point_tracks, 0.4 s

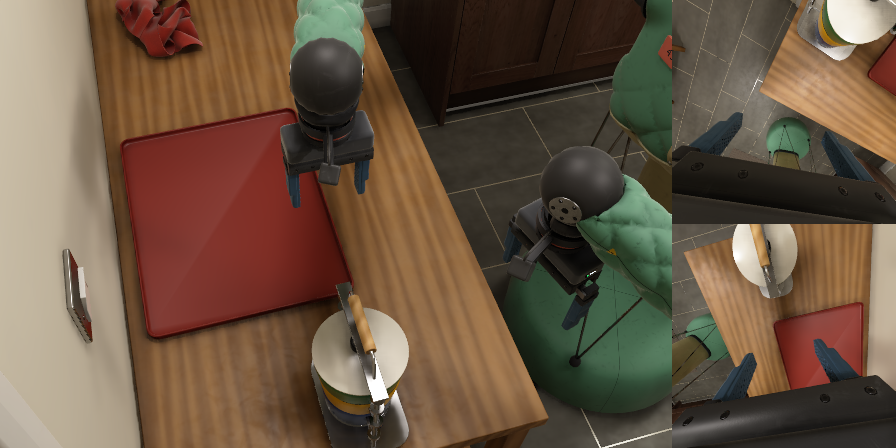R -11 -46 1052, 0 59 81, -96 21 -16, 80. L 269 81 1013, 0 59 81, -52 -69 50, 110. Camera 1153, 0 -59 -81
0: (326.1, 128.5, 0.956)
1: (361.7, 181.7, 1.061)
2: (291.0, 196.8, 1.044)
10: (561.1, 231.9, 0.916)
11: (508.4, 249.8, 1.046)
12: (572.9, 322.1, 0.980)

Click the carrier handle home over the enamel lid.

0: (318.8, 110.7, 0.974)
1: (354.8, 164.4, 1.079)
2: (285.2, 179.1, 1.063)
10: (561.0, 232.2, 0.916)
11: (508.3, 250.2, 1.046)
12: (572.9, 322.4, 0.980)
